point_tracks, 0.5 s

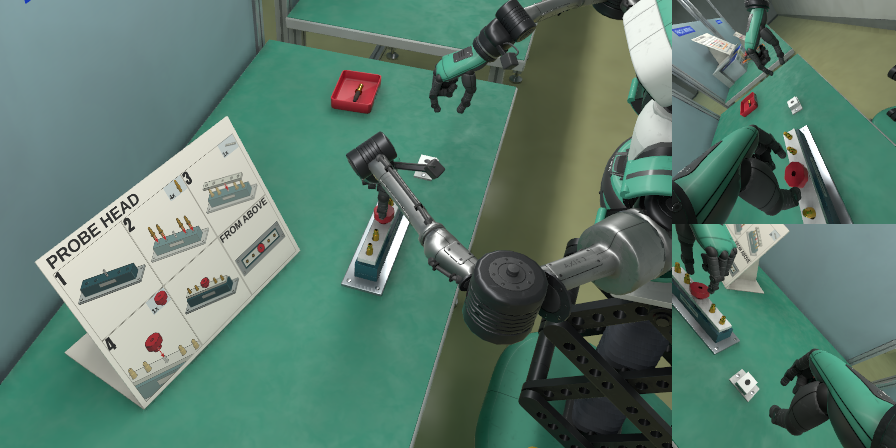R 236 -244 1492, 0 70 71, -100 -4 4, 19, tips 15 23 124, 15 71 126, 6 43 74, -10 41 66, -21 39 59. L 92 -43 1338, 0 70 72, -21 70 -68, 29, tips 15 -16 124, 15 -77 126, 6 -43 74, -10 -40 66, -22 -39 60. Base. Camera 1036, 0 -70 -71
0: (455.3, 56.2, 1.407)
1: (457.5, 106.4, 1.491)
2: (438.9, 105.7, 1.493)
3: (0.015, 0.023, 0.124)
4: (0.015, 0.071, 0.126)
5: (0.006, 0.043, 0.074)
6: (-0.010, 0.041, 0.066)
7: (-0.021, 0.039, 0.059)
10: (387.7, 150.5, 1.252)
11: (382.0, 208.9, 1.321)
12: (386.2, 191.1, 1.355)
13: (0.015, -0.016, 0.124)
14: (0.015, -0.077, 0.126)
15: (0.006, -0.043, 0.074)
16: (-0.010, -0.040, 0.066)
17: (-0.022, -0.039, 0.060)
base: (0.000, 0.000, 0.000)

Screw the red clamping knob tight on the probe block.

0: (455.3, 56.2, 1.407)
1: (457.4, 106.5, 1.491)
2: (439.0, 105.8, 1.493)
4: (0.015, 0.070, 0.125)
5: (0.006, 0.044, 0.074)
10: (387.7, 146.2, 1.244)
11: (382.1, 206.2, 1.311)
12: (386.3, 186.4, 1.349)
13: (0.015, -0.011, 0.124)
14: (0.015, -0.082, 0.126)
15: (0.006, -0.043, 0.073)
16: (-0.010, -0.040, 0.065)
17: (-0.021, -0.039, 0.060)
